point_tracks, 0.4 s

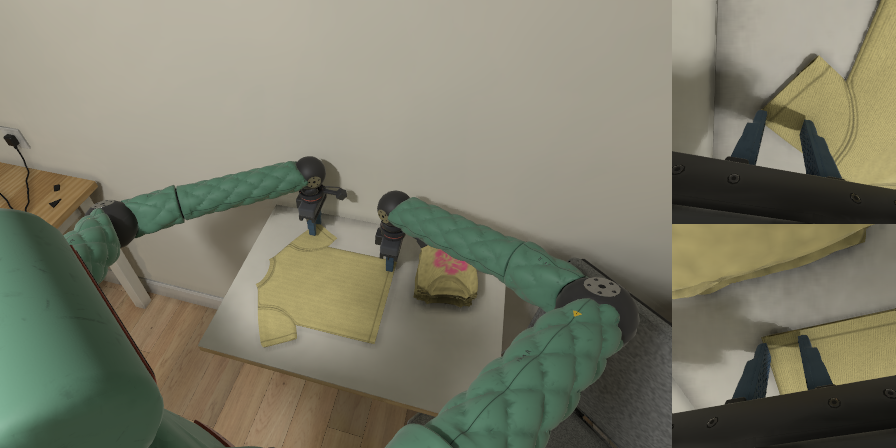R 153 105 1255, 4 68 73, -29 71 -65, 32. L -62 6 1361, 4 69 73, -29 70 -65, 38. Base. Camera 1017, -4 -68 -73
0: (392.5, 231.7, 1.168)
1: (392.3, 253.7, 1.272)
2: (388.3, 267.9, 1.239)
10: (311.1, 195.8, 1.274)
11: (311.1, 231.9, 1.343)
12: (317.3, 218.2, 1.380)
base: (0.000, 0.000, 0.000)

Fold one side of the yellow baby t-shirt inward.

0: (392.5, 233.8, 1.173)
1: (392.2, 255.5, 1.277)
2: (388.3, 269.7, 1.244)
10: (311.5, 197.7, 1.280)
11: (311.5, 233.4, 1.348)
12: (317.7, 219.8, 1.386)
